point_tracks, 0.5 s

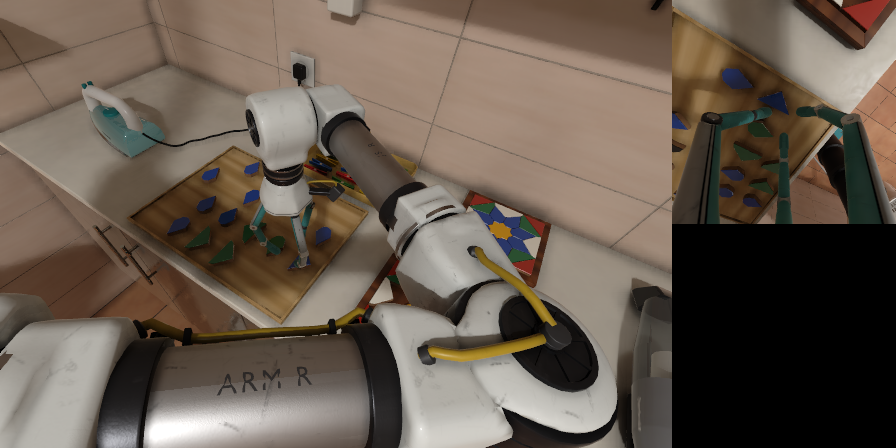R -89 53 636, -5 64 77, -53 63 -56, 43, tips 0 -28 199, 24 14 200, -24 14 200. Base. Camera 598, 5 -64 -76
0: (286.6, 209.4, 0.544)
1: (299.8, 239.2, 0.654)
2: (280.6, 260.7, 0.618)
3: (0.000, -0.028, 0.199)
4: (0.024, 0.014, 0.200)
5: (-0.024, 0.014, 0.200)
base: (0.000, 0.000, 0.000)

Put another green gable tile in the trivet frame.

0: (219.4, 205.3, 0.563)
1: (246.5, 238.5, 0.667)
2: (217.3, 252.0, 0.642)
